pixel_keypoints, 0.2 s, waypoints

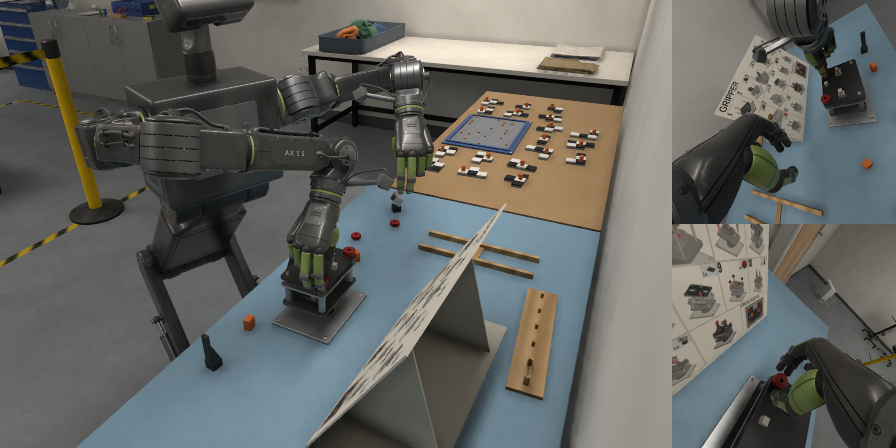R -26 96 922, 1 87 49, -40 46 -80, 28, tips 15 26 124, 24 68 125, 7 69 125, -10 41 64, -22 39 56. L 143 -87 1070, 2 87 49, -2 -49 87, 30, tips 16 -24 124, 23 -69 126, 6 -69 126, -9 -40 66, -21 -39 60. Base. Camera 673, -2 -87 -50

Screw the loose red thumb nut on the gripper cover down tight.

R482490497479564500489587494t500500500i500499500m500500500r500500502l500500502 L568356500564431497566444502t500499500i500501499m500500500r500501499l500500499 B500500500
